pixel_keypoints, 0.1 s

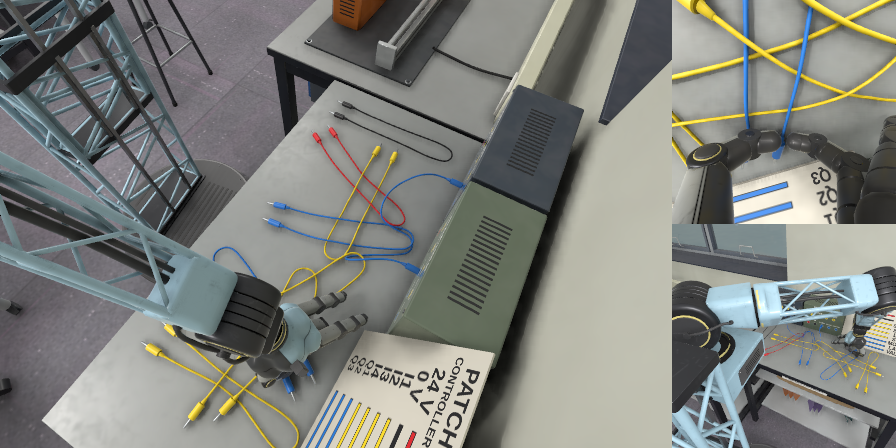R -63 246 663, 19 49 85, 75 -63 19, 5, tips 0 -16 158, 30 125 157, 0 13 160, -30 125 157. Camera 712, 3 -46 -89

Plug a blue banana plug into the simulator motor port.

R445674501462699501470688500t500503500i500500500m500495500r500501500
